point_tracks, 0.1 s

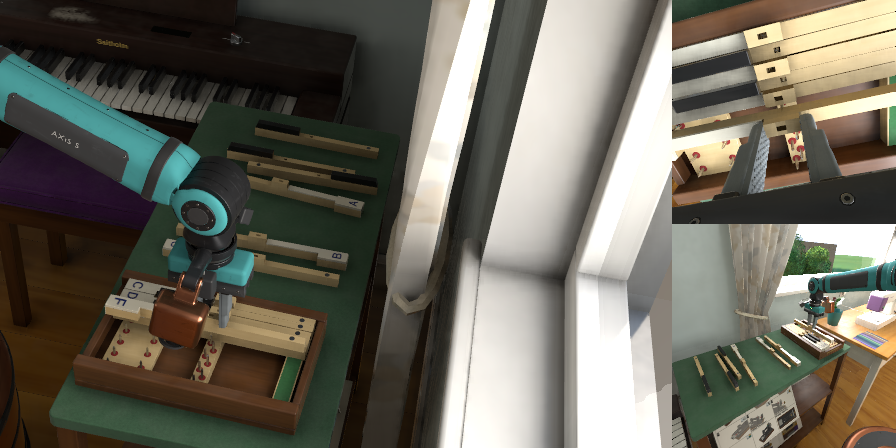R -182 132 1422, -9 76 65, 97 20 -10, 29. Camera 1137, 9 -76 -65
0: (210.2, 253.3, 1.344)
1: (193.6, 310.4, 1.425)
2: (225.8, 317.6, 1.420)

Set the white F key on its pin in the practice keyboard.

0: (210.3, 255.8, 1.349)
1: (198.1, 313.8, 1.428)
2: (221.7, 319.0, 1.424)
